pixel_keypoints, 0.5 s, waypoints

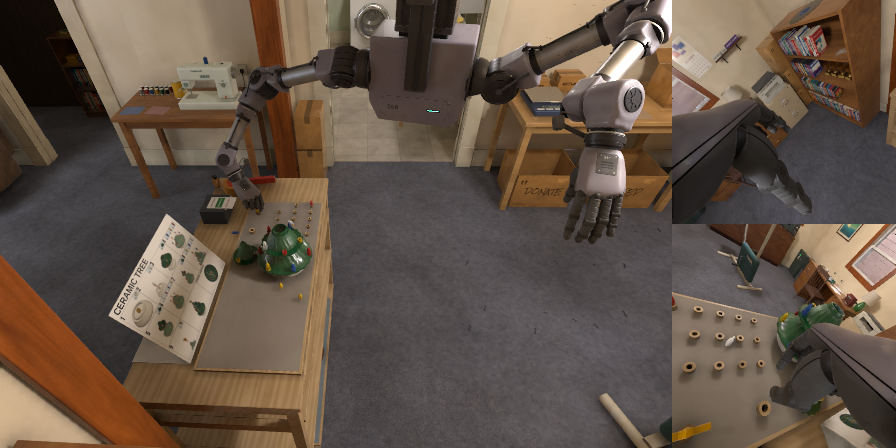R -327 -66 1559, 3 74 68, 75 43 -50, 13, tips 15 27 124, 22 67 126, 5 44 74, -11 41 65, -27 37 59. L 473 -17 772, 4 73 68, 32 -65 69, 96, tips 15 12 123, 26 -105 124, 5 -106 125, -16 -106 122, -40 -102 103. Base. Camera 1996, -4 -73 -68

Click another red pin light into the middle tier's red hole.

R442426560442460553449460561t500499500i500501500m500500500r500500499l500500500 L757412500 B500500500
